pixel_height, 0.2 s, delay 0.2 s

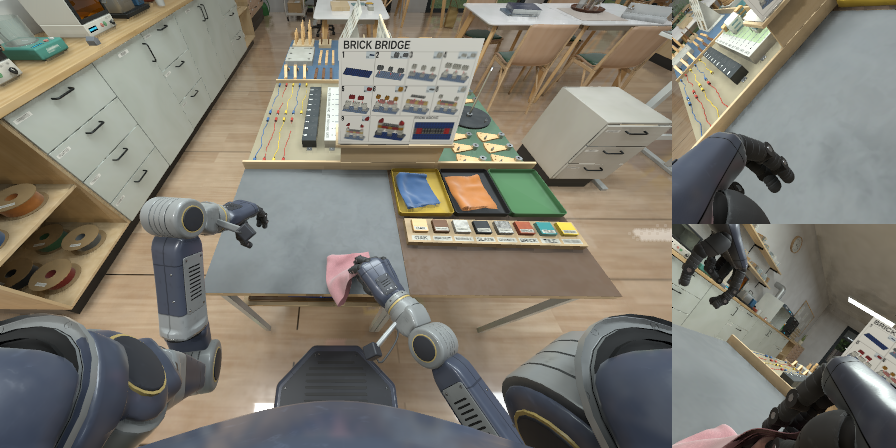R 51 543 240, -33 77 55, -39 -64 66, 0, tips 14 35 126, 25 49 125, 4 50 127, -10 43 56, -22 42 51. L -215 498 325, 0 100 0, -29 0 -96, 50, tips 15 -14 124, 24 -80 126, 7 -80 126, -10 -41 66, -22 -39 59. Base. Head 0 54. Camera 644, 0 81 58, 100 0 0

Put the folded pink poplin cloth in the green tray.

R354253146494501496500t503528489i495489495m501486492r500500500l500500500 L254233146t500500500i500500500m500501500r500500500l500500499 B500500500
